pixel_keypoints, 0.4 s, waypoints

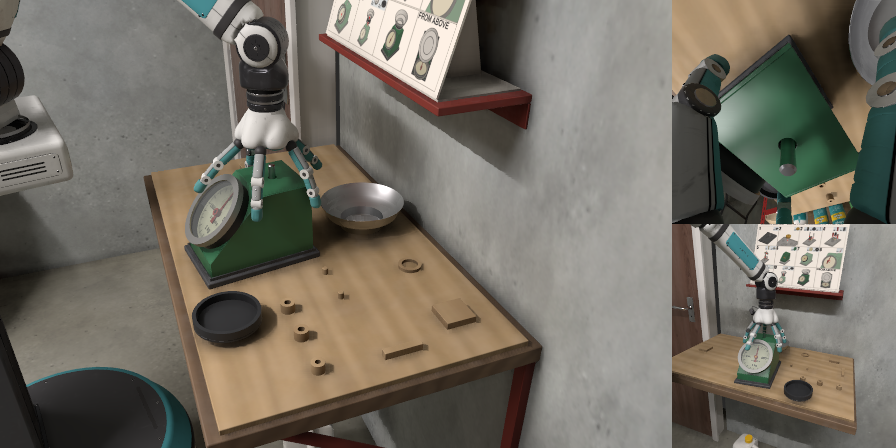R -116 -59 1050, -1 88 47, 48 42 -77, 158, tips 0 -90 146, 112 -37 129, 53 73 147, -53 73 146, -112 -36 129. Base. Camera 604, -1 -87 -50

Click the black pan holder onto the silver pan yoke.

R427317479t500500500i499500500m500500500r500500500l500500500 B500500500
